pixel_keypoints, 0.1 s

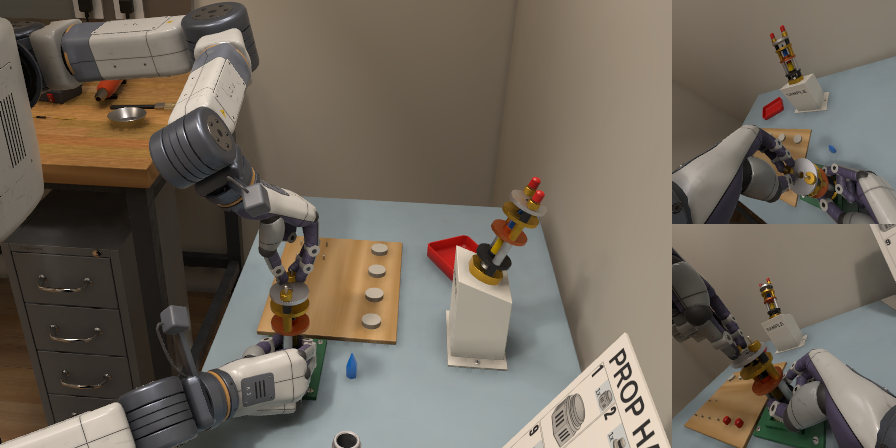R -60 160 949, 15 -15 98, 99 -4 -16, 7, tips 22 31 124, 17 63 125, 6 43 72, -10 40 64, -21 39 58. L -58 61 920, 1 86 51, -82 30 -49, 6, tips 14 -36 124, 24 -57 126, 6 -57 125, -10 -43 56, -22 -42 51. Base. Camera 1475, 1 -87 -50

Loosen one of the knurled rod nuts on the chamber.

R433739507442692507466691507t493499500i498501500m500500500r500500500l500500499 L451446500444576500466565500t500503500i499496500m500496500r500500500l501500500 B500500500
